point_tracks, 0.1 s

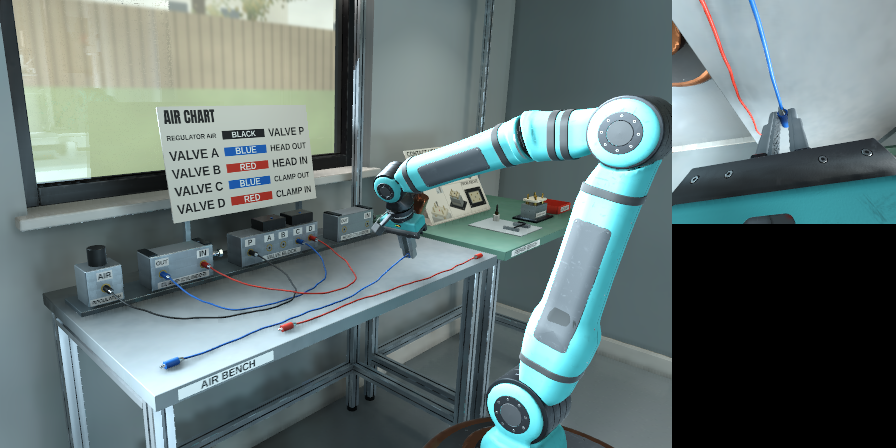R 201 77 1410, 25 81 53, -77 -17 61, 13. Camera 483, 1 -97 -25
0: (400.6, 215.3, 1.346)
1: (413.7, 252.5, 1.400)
2: (403.5, 250.1, 1.420)

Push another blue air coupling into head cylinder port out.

0: (397.1, 202.9, 1.360)
1: (405.4, 239.0, 1.424)
2: (398.6, 238.0, 1.433)
